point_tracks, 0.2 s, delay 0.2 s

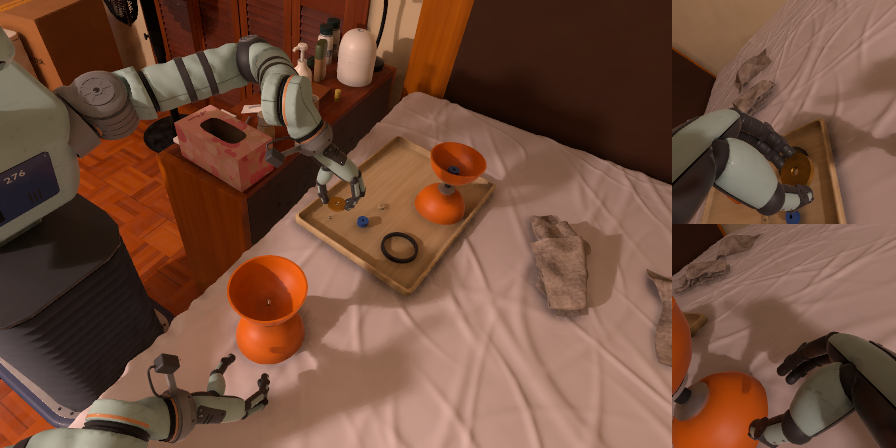R -143 235 630, 16 -32 93, 83 56 5, 48, tips 13 9 105, 17 70 105, 3 70 105. L 3 -42 718, -9 67 74, -98 -20 7, 28, tips 13 -18 105, 18 -60 105, 4 -58 105. Base. Camera 687, 9 -67 -74
0: (211.2, 430.9, 0.518)
1: (227.4, 358.3, 0.628)
2: (263.4, 381.4, 0.631)
3: (0.013, 0.009, 0.105)
4: (0.017, 0.070, 0.105)
5: (0.003, 0.070, 0.105)
10: (343.4, 146.6, 0.630)
11: (323.8, 197.5, 0.720)
12: (349.5, 202.7, 0.717)
13: (0.013, -0.018, 0.105)
14: (0.018, -0.060, 0.105)
15: (0.004, -0.058, 0.105)
base: (0.000, 0.000, 0.000)

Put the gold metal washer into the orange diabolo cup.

0: (211.4, 431.1, 0.518)
1: (227.8, 358.6, 0.628)
2: (263.5, 381.6, 0.631)
3: (0.013, 0.010, 0.105)
4: (0.017, 0.069, 0.105)
5: (0.003, 0.071, 0.105)
10: (310.0, 174.4, 0.573)
11: (297.4, 226.9, 0.662)
12: (316.1, 230.9, 0.660)
13: (0.014, -0.026, 0.104)
14: (0.018, -0.054, 0.104)
15: (0.004, -0.055, 0.105)
